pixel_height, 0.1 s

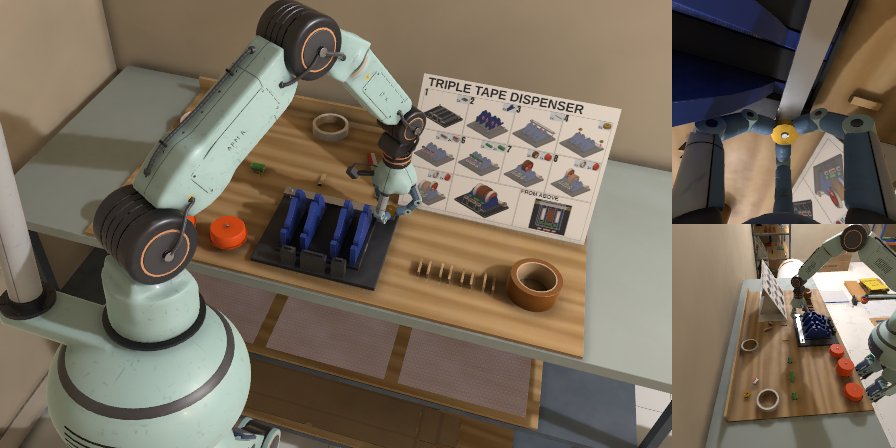R 154 996 1078, 0 100 0, 51 0 86, 20, tips 0 -18 131, 17 9 132, -14 7 132. Base. Camera 1035, 2 69 72, 100 -3 0

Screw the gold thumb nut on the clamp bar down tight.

R390212041500500500485t500513492i480489485m518491486 B500500500
